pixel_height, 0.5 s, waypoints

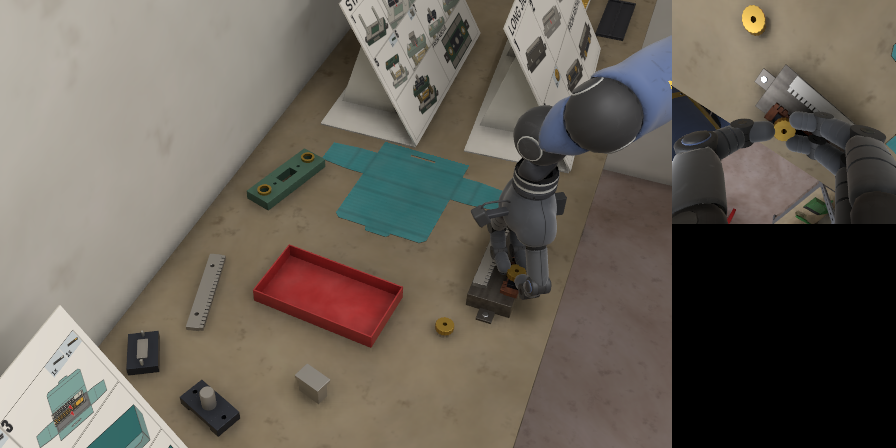R 258 942 866, 0 100 -1, -20 1 98, 14, tips 0 -22 158, 15 15 160, -15 13 159. Base. Camera 987, -1 69 72, 100 1 0

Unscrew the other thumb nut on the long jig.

R515275045500500500514t500492500i500509499m500511500 B500500500
